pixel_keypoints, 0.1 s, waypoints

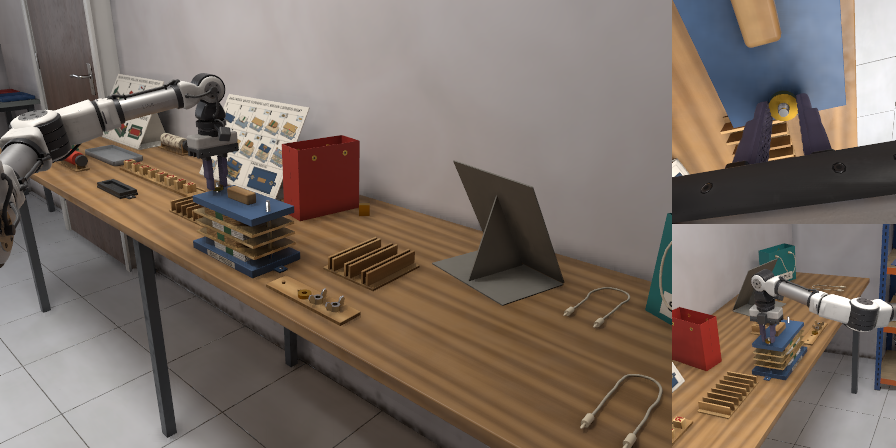R -287 -99 1332, 2 94 35, -71 26 -66, 25. Base. Camera 550, -1 -93 -37

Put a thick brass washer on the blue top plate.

R376369502392438506371446499 B501500500
